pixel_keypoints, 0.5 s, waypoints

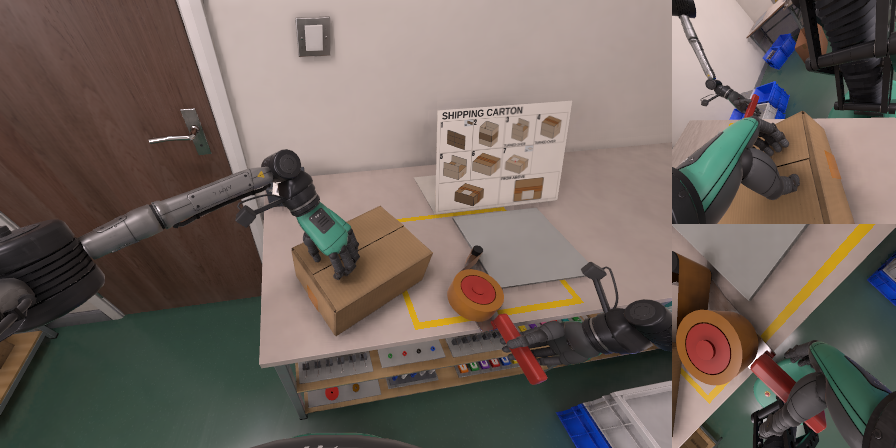R 361 249 578, -89 35 28, 40 35 84, 96, tips 15 -12 123, 21 106 124, 4 106 125, -12 106 122, -28 104 102. L -17 85 577, 4 64 77, -77 -47 43, 43, tips 15 -18 125, 21 -76 125, 4 -76 125, -12 -76 122, -27 -79 109. Base. Head 0 45. Camera 1429, 0 -69 -72

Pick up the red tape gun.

R715664520655685522651683518t500500500i500500500m500500500r500500500l500500501 L486507505481550502502573506t501499500i499502500r500500499l500500500 B500500500
